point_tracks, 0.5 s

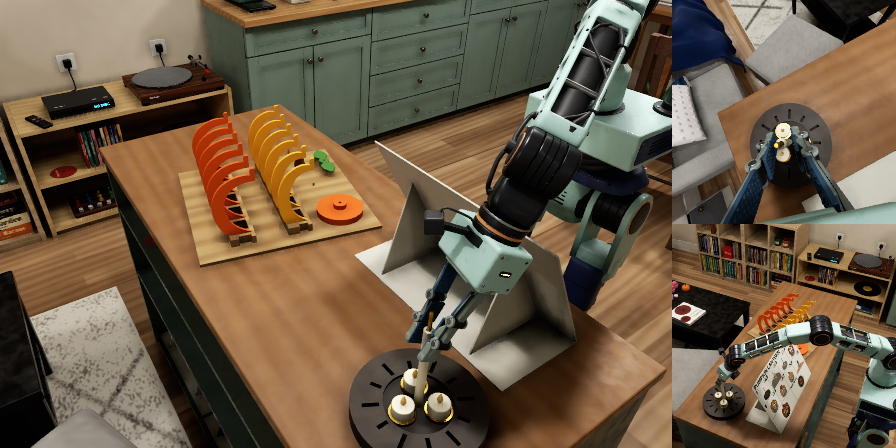R 124 158 722, -41 82 41, -33 -55 77, 25. Base. Camera 716, 0 -82 -58
0: (469.3, 270.0, 0.673)
1: (432.4, 350.1, 0.705)
2: (417.3, 326.7, 0.739)
base: (0.000, 0.000, 0.000)

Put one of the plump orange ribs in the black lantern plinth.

0: (481.6, 233.5, 0.666)
1: (451.2, 319.8, 0.693)
2: (431.1, 299.2, 0.726)
